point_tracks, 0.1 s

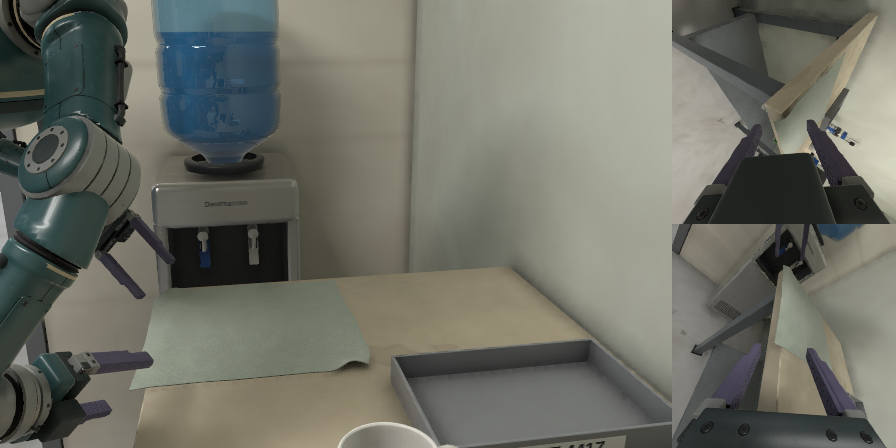R -243 181 716, 32 14 94, 66 -74 -12, 66. L -299 82 1035, 70 66 -28, 66 -74 -12, 66. Camera 409, 0 -96 -30
0: (38.1, 396.1, 0.604)
1: (95.8, 410.9, 0.721)
2: (142.9, 356.4, 0.711)
10: (107.0, 224.8, 1.069)
11: (167.7, 254.2, 1.031)
12: (134.6, 292.9, 1.040)

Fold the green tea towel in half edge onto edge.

0: (47.3, 401.2, 0.613)
1: (103.1, 414.8, 0.730)
2: (149.3, 361.4, 0.720)
10: (109.8, 230.6, 1.068)
11: (170.5, 260.3, 1.030)
12: (137.4, 299.0, 1.040)
